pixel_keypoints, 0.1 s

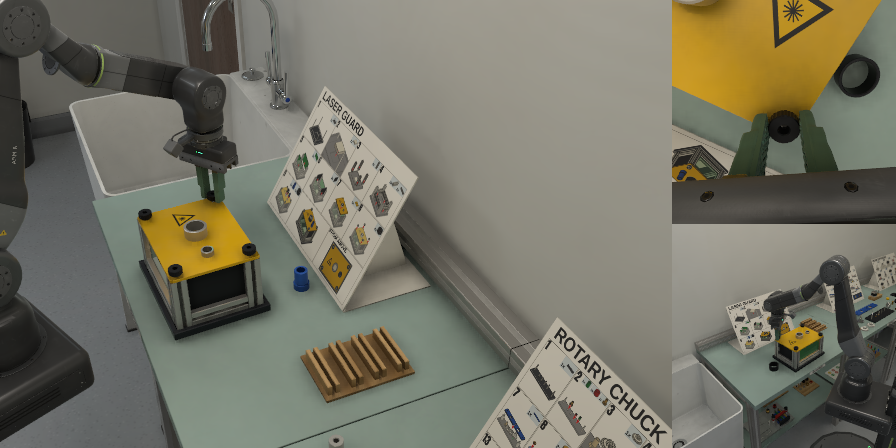R -248 -61 1667, 2 82 57, -86 -28 43, 25. Base. Camera 1923, -1 -82 -57

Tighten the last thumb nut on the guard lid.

R370375500387459498365447502 B500500500
